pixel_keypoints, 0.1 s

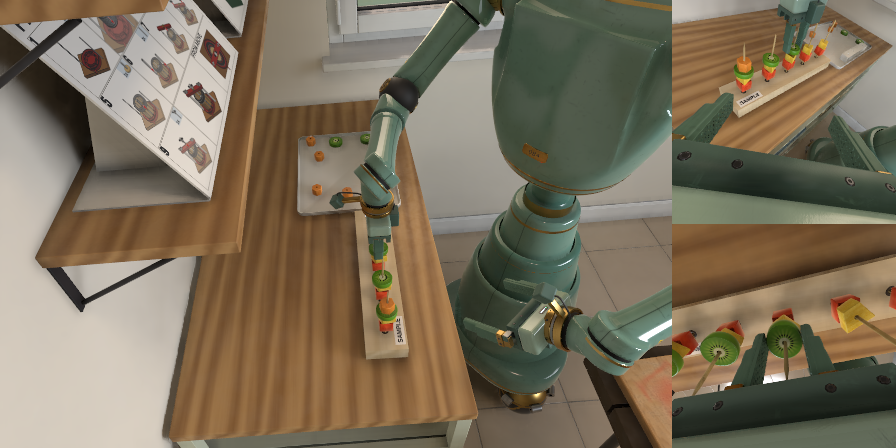R 93 51 1101, 7 69 72, -4 -72 69, 38. L 279 144 874, -58 -13 81, 73 -52 44, 110. Camera 1719, -6 -69 -72

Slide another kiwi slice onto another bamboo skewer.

R540478504541547506539522501 L715648500
